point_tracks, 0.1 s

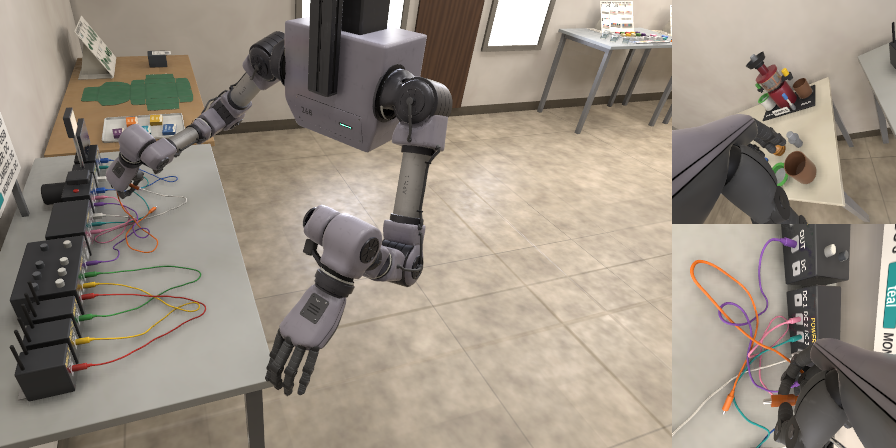R -626 -114 1434, -8 16 98, -73 67 -17, 0, tips 13 35 108, 22 55 109, 5 45 63, -12 43 56, -28 40 50. L -62 224 783, -6 82 57, 63 -41 66, 96, tips 15 12 123, 26 -106 124, 5 -106 125, -16 -106 122, -40 -102 103. Base. Camera 897, 6 -82 -57
0: (118.7, 176.0, 1.316)
1: (135.8, 184.1, 1.436)
2: (130.6, 188.3, 1.433)
3: (0.013, 0.035, 0.108)
4: (0.022, 0.055, 0.109)
5: (0.005, 0.045, 0.063)
6: (-0.012, 0.043, 0.056)
7: (-0.028, 0.040, 0.050)
10: (299.9, 304.7, 0.714)
11: (320.8, 336.0, 0.821)
12: (273.9, 377.2, 0.745)
13: (0.015, 0.012, 0.123)
14: (0.026, -0.106, 0.124)
15: (0.005, -0.106, 0.125)
16: (-0.016, -0.106, 0.122)
17: (-0.040, -0.102, 0.103)
base: (0.000, 0.000, 0.000)

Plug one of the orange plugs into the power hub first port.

0: (116.2, 175.0, 1.312)
1: (134.9, 185.8, 1.430)
2: (129.2, 189.4, 1.427)
3: (0.016, 0.043, 0.104)
4: (0.021, 0.047, 0.104)
7: (-0.028, 0.040, 0.051)
14: (0.026, -0.105, 0.124)
